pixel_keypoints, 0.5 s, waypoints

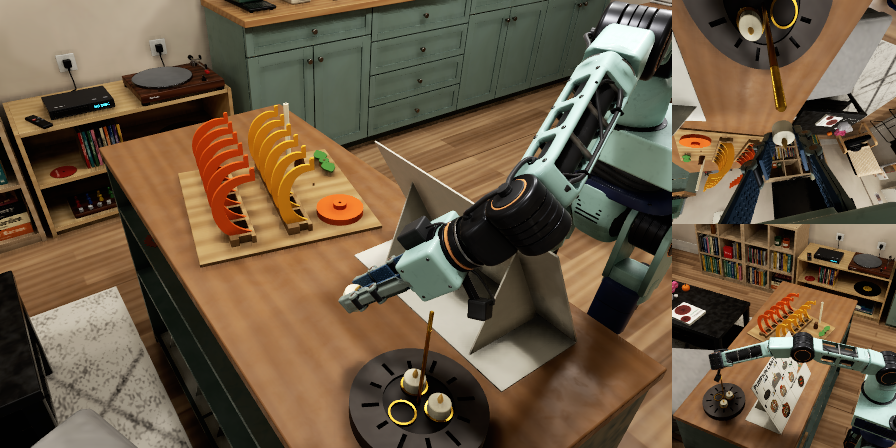R 36 97 759, -61 38 70, -47 54 -70, 33. Base. Camera 716, 0 -82 -58

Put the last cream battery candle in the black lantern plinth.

R616635531552697469555714496
